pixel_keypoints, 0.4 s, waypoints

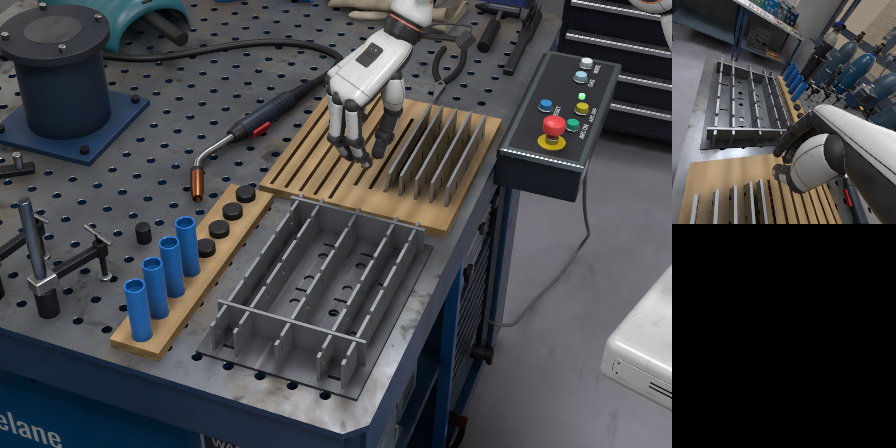R 56 -118 1758, 4 81 59, -84 34 -42, 10, tips 21 51 176, 34 82 178, 9 82 178, -14 57 94, -30 56 84. Base. Camera 1129, 0 -77 -63

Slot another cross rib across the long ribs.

R552266526559359523545361530t500500500i499499500m500500500r500500500l500500500 B500500500
